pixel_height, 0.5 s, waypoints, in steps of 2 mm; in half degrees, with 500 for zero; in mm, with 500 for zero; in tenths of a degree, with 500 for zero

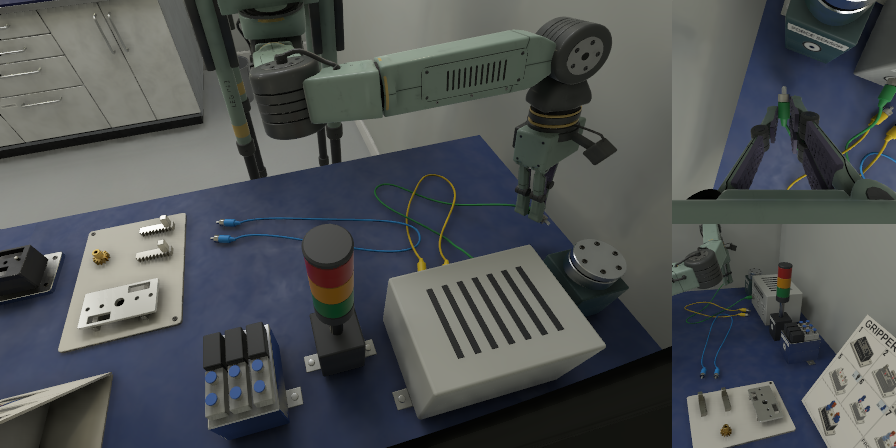R 319 451 399, 14 97 -21, -83 0 -55, 14. Base. Camera 1394, -3 77 63, 100 4 0

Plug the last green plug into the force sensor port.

R536224460500539500486 B500500500
